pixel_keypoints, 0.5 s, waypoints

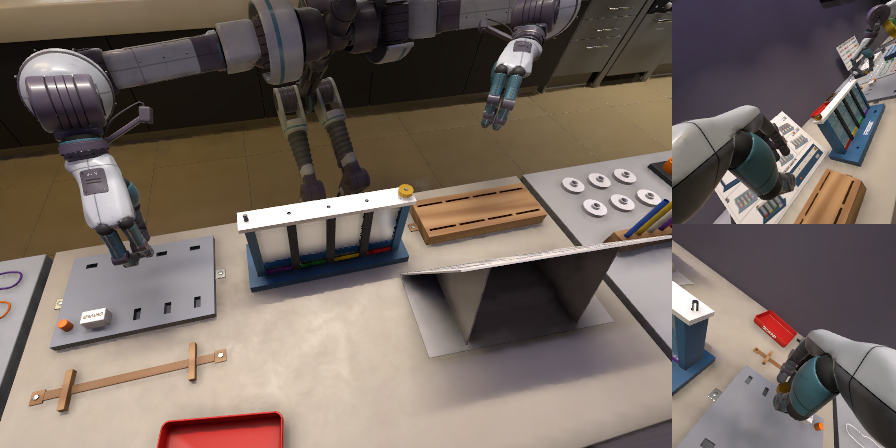R -359 36 625, -1 65 76, 32 72 -62, 19, tips 22 38 153, 30 75 154, 6 79 155. L 341 -233 747, -19 89 42, 33 -35 88, 31, tips 21 -32 153, 30 -83 155, 6 -84 155. Camera 669, 2 -63 -78

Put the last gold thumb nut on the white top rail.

R328380395353460405356474418t501515496i499492498m500493498 L674253500t500500500i500500500m500500500
